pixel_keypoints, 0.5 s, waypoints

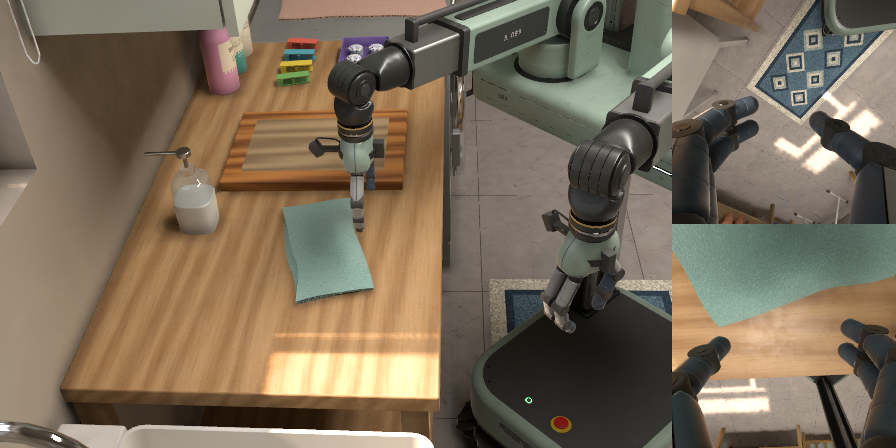R 46 -38 1538, 9 77 63, 10 -64 76, 97, tips 0 -57 145, 12 57 146, -12 57 146. L 346 121 1216, 9 77 63, 87 -37 33, 44, tips 0 31 145, 12 -30 147, -12 -30 146. Camera 1051, -9 -78 -62

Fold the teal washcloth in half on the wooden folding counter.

R488417531498525530491470527t500499500i500500500m500500500 L751530500759613500727638501t500500500i500499500m500500500
